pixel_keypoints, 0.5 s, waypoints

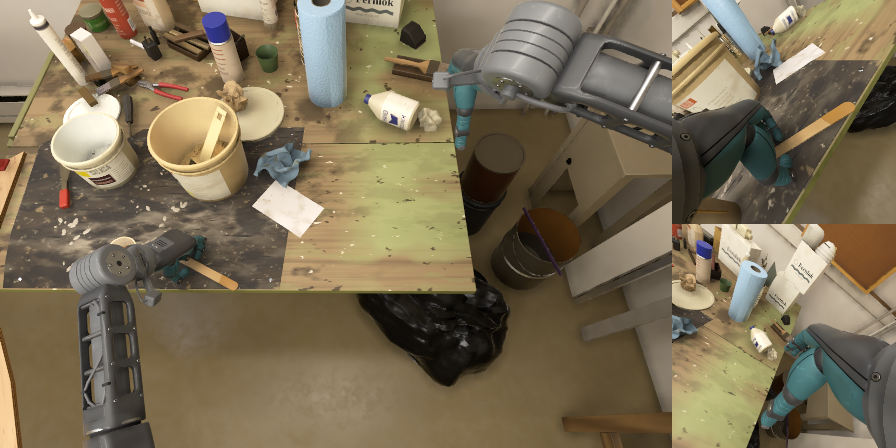R 187 -175 619, 3 46 89, 1 -89 46, 96, tips 15 -12 123, 21 106 124, 4 106 125, -13 107 122. L -308 88 854, 3 46 89, -47 79 -39, 14, tips 17 -26 106, 18 -67 108, 6 -43 75, -10 -40 66. Base. Camera 1587, -4 -46 -89

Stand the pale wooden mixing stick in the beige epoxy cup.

R639233500 L334525500353566502360553498t500496500i500509500m500500500r500500501 B500500500
